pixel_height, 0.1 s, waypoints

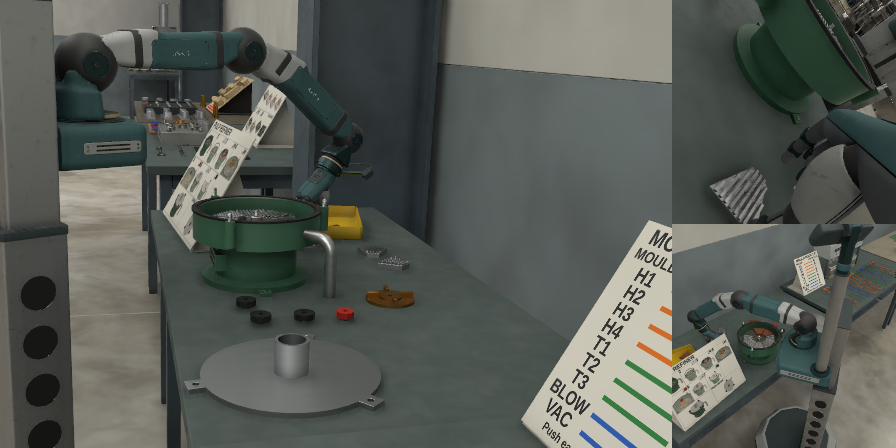R -49 424 1796, -12 99 11, -65 0 -76, 43, tips 15 7 125, 15 86 126, 6 44 74. Base. Camera 482, 1 23 97, 100 -4 0

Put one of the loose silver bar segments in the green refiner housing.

R307228050500500500501t500500500i500499500m500500501 B501500500
